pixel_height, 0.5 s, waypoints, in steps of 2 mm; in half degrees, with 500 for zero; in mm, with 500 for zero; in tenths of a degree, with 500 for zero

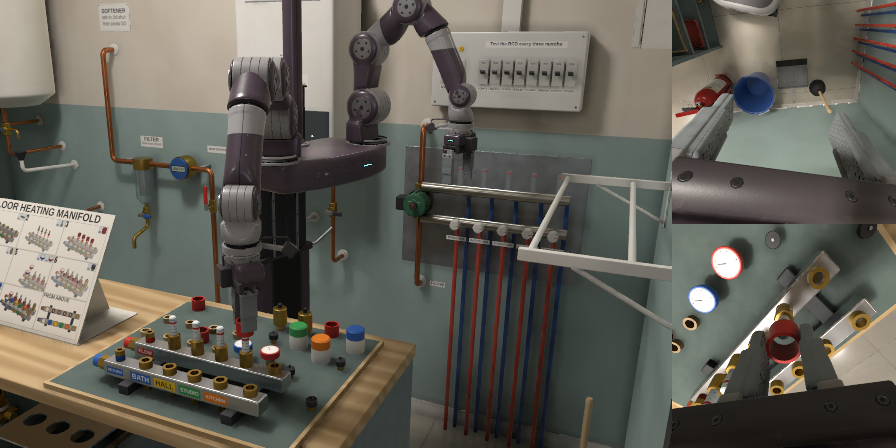R -166 491 1051, 0 100 1, 47 1 -88, 32. L 340 351 1690, 0 100 0, 65 0 76, 94. Base. Camera 1505, 0 28 96, 100 0 0

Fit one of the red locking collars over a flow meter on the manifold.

R244334492500500500490 L456176577 B500500500
